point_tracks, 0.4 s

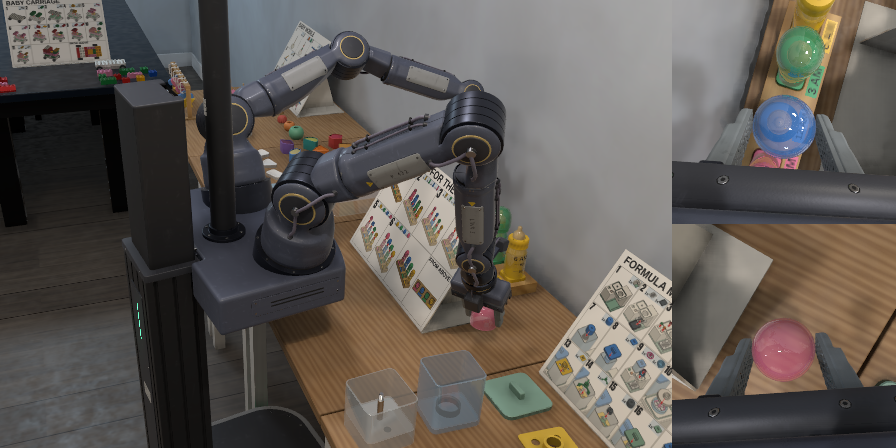R 310 191 1535, 22 63 74, 83 28 -49, 56. L 367 -99 1820, 20 97 10, -85 23 -47, 56. Base. Camera 954, 3 -88 -47
0: (478.9, 281.0, 1.446)
1: (466.6, 307.9, 1.554)
2: (500.1, 320.3, 1.517)
10: (474.0, 135.4, 1.808)
11: (471.2, 186.1, 1.802)
12: (494.3, 180.0, 1.838)
base: (0.000, 0.000, 0.000)

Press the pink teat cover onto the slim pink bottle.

0: (478.9, 280.8, 1.446)
1: (468.4, 308.3, 1.552)
2: (498.0, 319.3, 1.519)
10: (474.1, 140.9, 1.815)
11: (472.8, 191.1, 1.811)
12: (492.9, 185.7, 1.843)
